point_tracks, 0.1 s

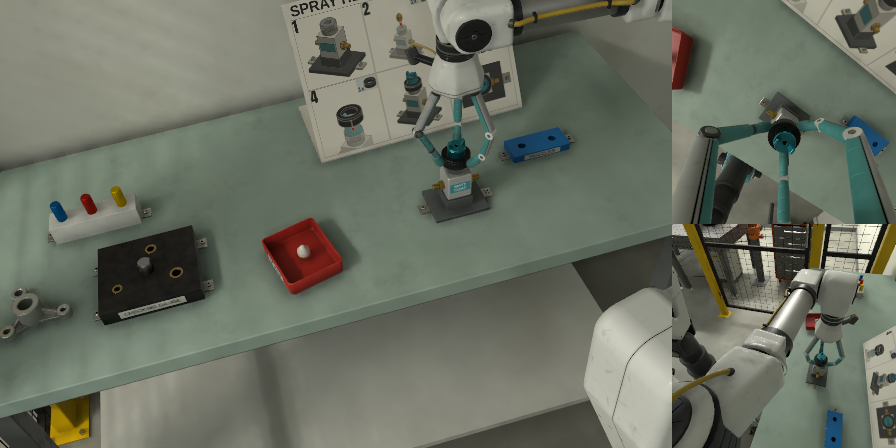R 201 -115 1185, 12 68 72, 93 -33 16, 42, tips 0 -27 198, 24 14 199, -24 14 199. Base. Camera 1769, -12 -68 -73
0: (455.2, 96.4, 1.098)
1: (437.9, 160.2, 1.180)
2: (471.5, 148.5, 1.190)
3: (0.000, -0.027, 0.198)
4: (0.024, 0.014, 0.199)
5: (-0.024, 0.014, 0.199)
base: (0.000, 0.000, 0.000)

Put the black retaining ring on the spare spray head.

0: (455.2, 96.4, 1.099)
1: (441.7, 158.7, 1.182)
2: (467.6, 150.1, 1.189)
3: (0.000, -0.015, 0.196)
4: (0.007, 0.003, 0.193)
5: (-0.005, 0.004, 0.193)
